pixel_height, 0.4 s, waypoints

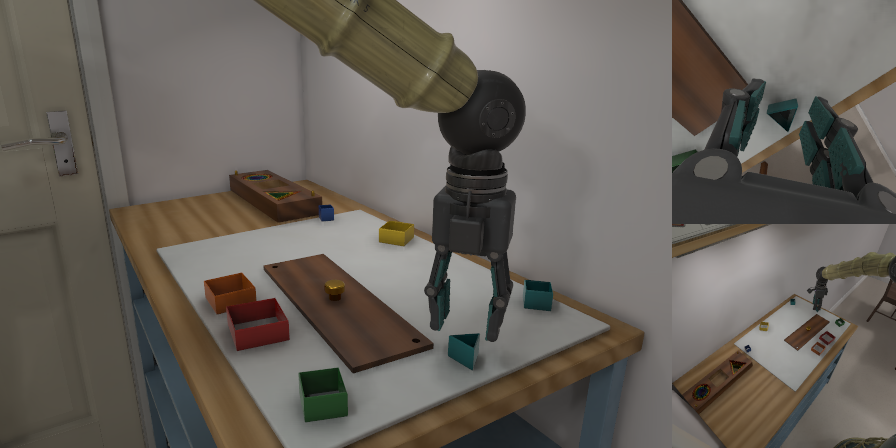R 149 295 534, 0 100 0, 91 0 -42, 50. Base. Camera 358, -1 32 95, 100 2 0

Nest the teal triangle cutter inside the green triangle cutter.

R466324047500500500500 B500500500
